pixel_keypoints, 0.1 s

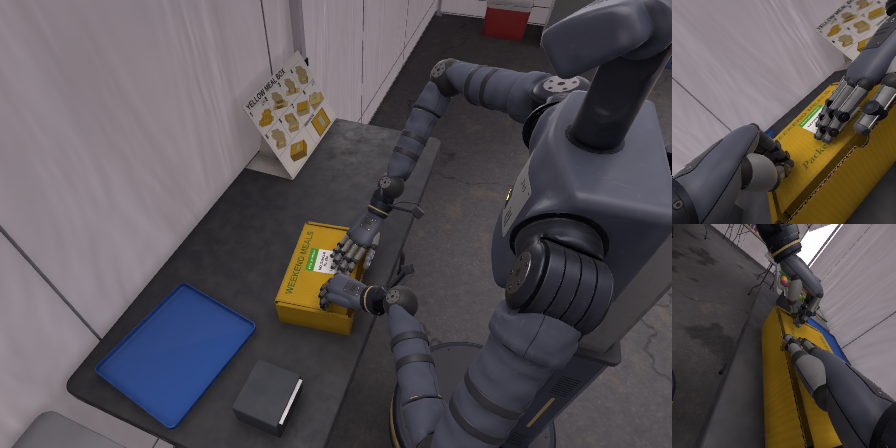R 77 102 1195, -9 78 63, -62 45 -64, 30, tips 56 104 74, 26 143 97, 7 154 101, -18 145 97, -40 123 85. L -5 182 1063, -33 47 82, 79 61 -3, 0, tips 14 -49 122, 21 -54 126, 4 -52 125, -12 -51 122, -27 -53 109. Base. Camera 1759, -3 -68 -73

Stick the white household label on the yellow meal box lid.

R525499493525542492516554497t501500500i501500499m494495506r500500500l500500500 L515583501501612500495605501t503487494i498513495m500506498r500500500l500500500 B500500500
